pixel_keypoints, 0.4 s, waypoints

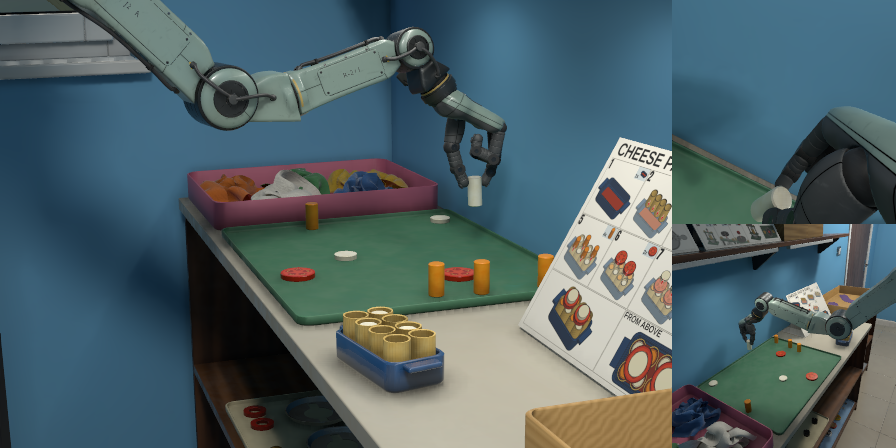R 248 -82 1920, 3 97 23, 99 -6 13, 10, tips 19 34 148, 21 73 150, 8 54 76, -13 51 67. Base. Camera 501, -2 -97 -23

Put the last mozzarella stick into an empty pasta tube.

R624349416617458418629458416t501510498i501491497m500500501r500500500
